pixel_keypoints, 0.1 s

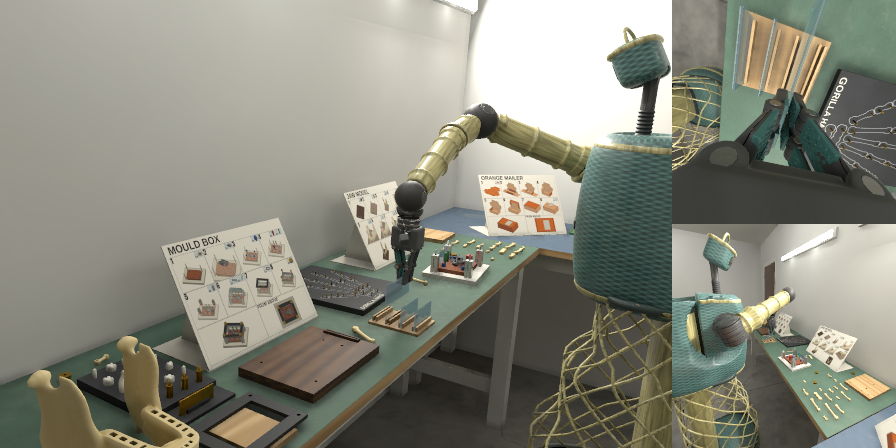R 194 149 1643, -4 97 22, -85 -15 50, 3. Base. Camera 1487, 4 -97 -22

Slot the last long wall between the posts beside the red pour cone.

R575493506574555507570554504 B500500500
